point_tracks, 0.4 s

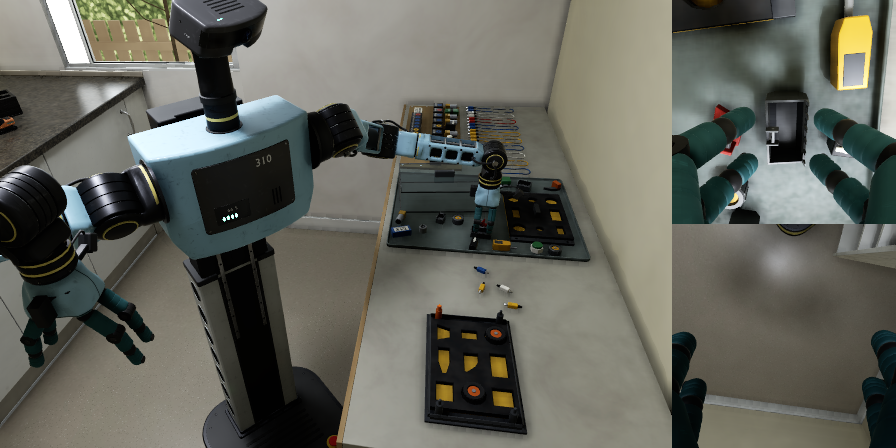R -322 161 633, 5 81 58, 100 -4 -4, 112, tips 19 -66 131, 19 66 131, -19 66 131, -19 -66 131. L 432 -1 1403, 6 81 58, -31 57 -76, 38, tips 18 27 131, 19 -27 131, -19 -27 131, -19 27 131. Base. Camera 881, -5 -82 -58
0: (55.5, 276.7, 0.563)
1: (41.9, 346.2, 0.635)
2: (139.8, 343.5, 0.630)
3: (0.019, -0.066, 0.131)
4: (0.019, 0.066, 0.131)
5: (-0.019, 0.066, 0.131)
6: (-0.019, -0.066, 0.131)
10: (487.8, 187.6, 1.334)
11: (481.9, 228.4, 1.381)
12: (483.3, 217.2, 1.425)
13: (0.018, 0.027, 0.131)
14: (0.019, -0.027, 0.131)
15: (-0.019, -0.027, 0.131)
16: (-0.019, 0.027, 0.131)
base: (0.000, 0.000, 0.000)

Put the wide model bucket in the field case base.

0: (55.6, 276.6, 0.563)
1: (42.1, 346.2, 0.635)
2: (140.0, 343.4, 0.630)
10: (487.2, 193.3, 1.343)
11: (481.3, 233.7, 1.390)
12: (482.8, 222.4, 1.434)
14: (0.019, -0.026, 0.131)
